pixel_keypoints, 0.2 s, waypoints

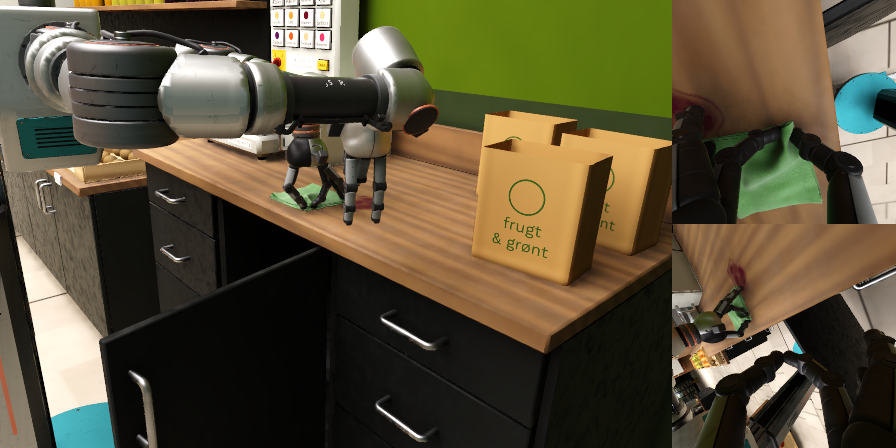R 24 -85 897, -18 53 83, 19 84 -50, 0, tips 0 -9 145, 23 91 138, 0 6 146, -23 91 138. L -59 -48 1199, 4 95 31, -94 14 -32, 8, tips 0 15 143, 23 -91 138, 0 -11 145, -23 -88 141. Base. Camera 1264, 2 -94 -34

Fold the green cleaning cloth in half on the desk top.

R530349500t500503499i500500501m500496498r500501500 L470388501466469500481466502t500501501i500497498m500497501r500494496 B500500500
